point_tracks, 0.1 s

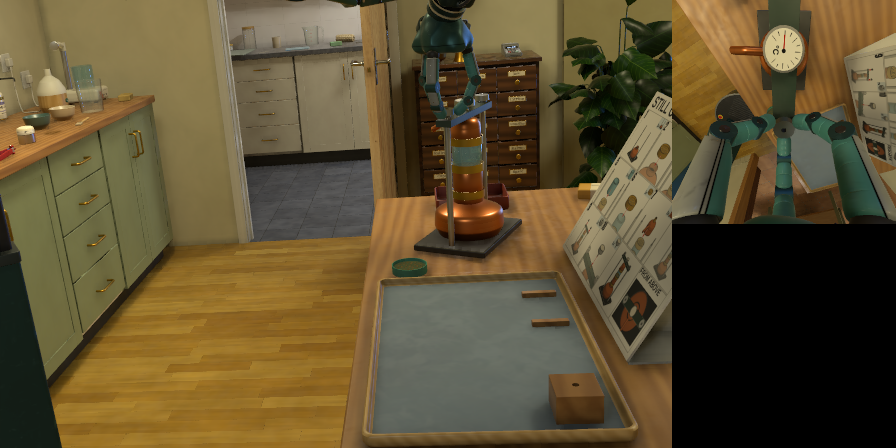R 185 -197 1299, 9 95 30, 48 22 -85, 23, tips 0 -21 153, 18 10 153, -16 9 153. Base. Camera 484, -9 -95 -30
0: (441.2, 33.6, 1.262)
1: (437.1, 105.2, 1.317)
2: (452.4, 107.6, 1.280)
3: (0.000, -0.021, 0.153)
4: (0.018, 0.010, 0.153)
5: (-0.016, 0.009, 0.153)
base: (0.000, 0.000, 0.000)

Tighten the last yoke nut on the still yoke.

0: (441.3, 34.3, 1.263)
1: (441.6, 106.1, 1.311)
2: (447.9, 108.0, 1.287)
3: (0.000, -0.010, 0.149)
4: (0.005, 0.002, 0.147)
5: (-0.004, 0.002, 0.146)
